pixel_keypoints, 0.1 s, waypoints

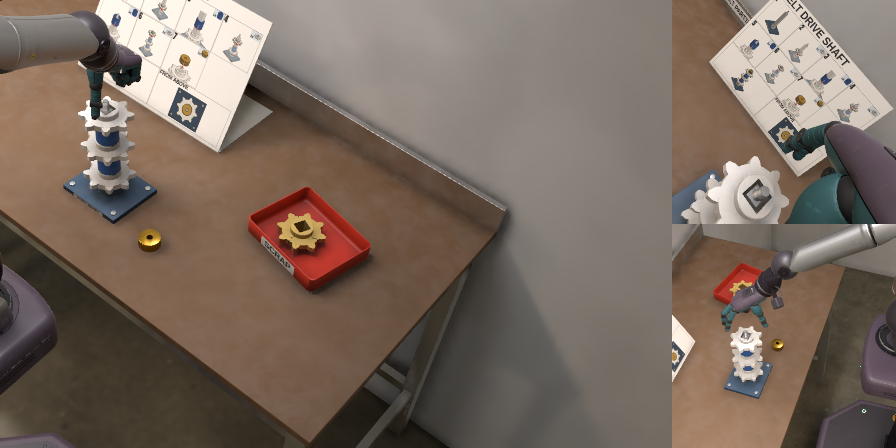R -411 -235 1595, -16 67 73, 23 -69 69, 96, tips 15 -9 124, 23 102 125, 6 103 125, -10 41 66, -22 39 59. Camera 1320, 15 -67 -73

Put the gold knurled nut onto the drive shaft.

R284240480278351483292294480t500505500i500495500m500494500r500500499l500500500
